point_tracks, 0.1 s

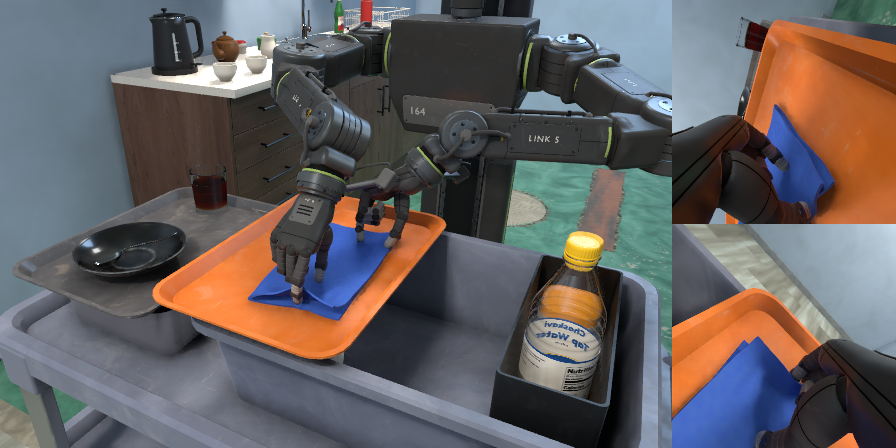R -35 80 695, -3 89 46, -45 40 -80, 27, tips 12 12 105, 12 67 105, 5 36 63, -8 34 55, -18 33 50. L 60 22 816, -24 97 -2, 88 21 -42, 21, tips 12 -16 104, 12 -62 105, 5 -37 62, -8 -34 55, -17 -33 50. Camera 1291, 0 -90 -43
0: (308.3, 201.4, 0.640)
1: (316.6, 275.6, 0.714)
2: (299.0, 293.4, 0.677)
3: (0.012, 0.012, 0.105)
4: (0.012, 0.067, 0.105)
5: (0.005, 0.036, 0.063)
6: (-0.008, 0.034, 0.055)
7: (-0.018, 0.033, 0.050)
10: (392.9, 161.5, 0.818)
11: (386.3, 240.0, 0.807)
12: (362.3, 234.2, 0.824)
13: (0.012, -0.016, 0.104)
14: (0.012, -0.062, 0.105)
15: (0.005, -0.037, 0.062)
16: (-0.008, -0.034, 0.055)
17: (-0.017, -0.033, 0.050)

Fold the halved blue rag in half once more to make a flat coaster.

0: (309.0, 204.2, 0.642)
1: (312.6, 282.4, 0.706)
2: (305.2, 290.1, 0.691)
3: (0.014, 0.035, 0.100)
4: (0.015, 0.044, 0.100)
5: (0.006, 0.036, 0.060)
6: (-0.008, 0.034, 0.053)
7: (-0.018, 0.033, 0.048)
10: (392.8, 162.0, 0.818)
11: (386.2, 240.6, 0.807)
12: (362.1, 234.7, 0.824)
13: (0.014, -0.016, 0.105)
